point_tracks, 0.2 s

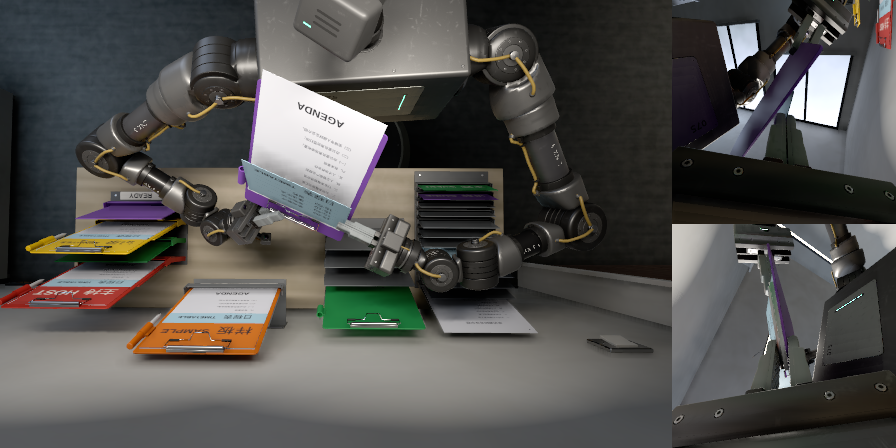R -121 -25 918, 76 -15 -63, 34 -73 60, 12. L 15 2 850, -90 -43 -5, -40 87 -29, 0. Base. Camera 2106, -1 -4 -100
0: (242.7, 220.3, 0.993)
1: (275.1, 216.8, 0.908)
2: (281.4, 206.2, 0.927)
10: (397.3, 250.0, 0.856)
11: (340.7, 228.6, 0.847)
12: (344.7, 219.7, 0.853)
base: (0.000, 0.000, 0.000)

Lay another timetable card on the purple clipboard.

0: (243.0, 220.1, 0.993)
1: (276.4, 214.7, 0.911)
2: (280.4, 207.9, 0.923)
10: (397.3, 250.0, 0.856)
11: (339.8, 230.4, 0.846)
12: (345.4, 218.0, 0.854)
